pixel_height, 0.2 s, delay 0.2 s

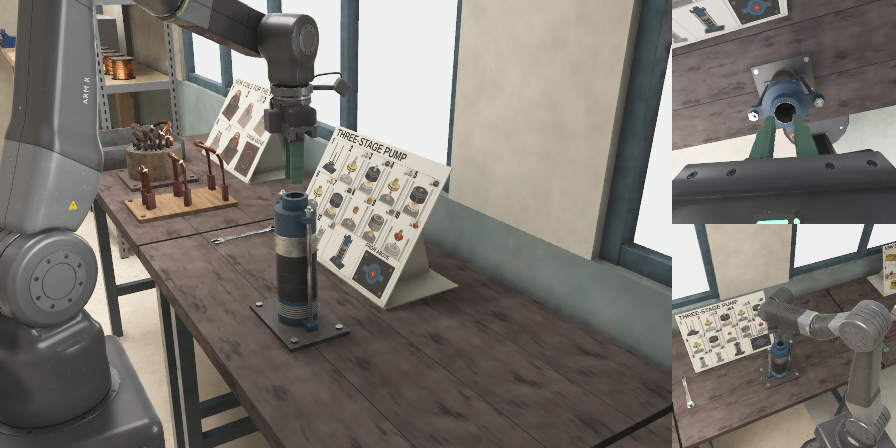R -72 318 1031, 0 100 0, 38 -1 -92, 21. Base. Camera 606, 0 37 93, 100 0 0

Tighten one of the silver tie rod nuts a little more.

R287171287501469500500 B500500500
